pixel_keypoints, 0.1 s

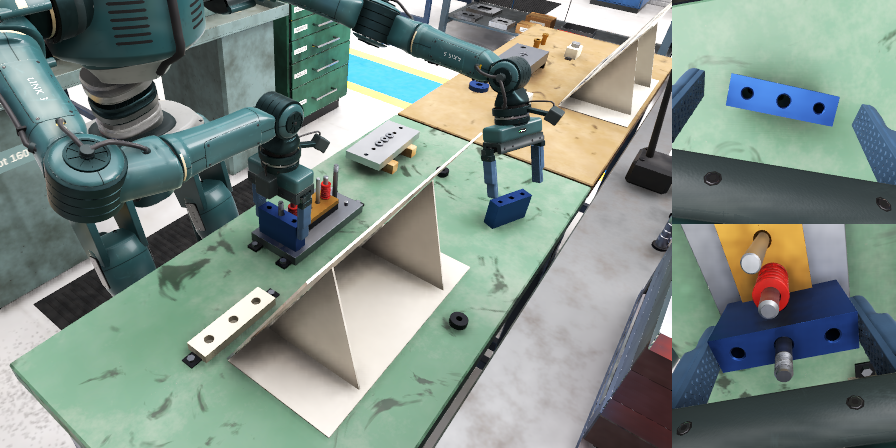R -98 -6 923, -5 78 63, 79 41 -45, 90. L 353 -79 1005, 16 94 31, -87 28 -40, 110. Base. Camera 644, 5 -77 -63

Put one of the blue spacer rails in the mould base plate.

R445409502421474504472515497 L674348500 B500500500
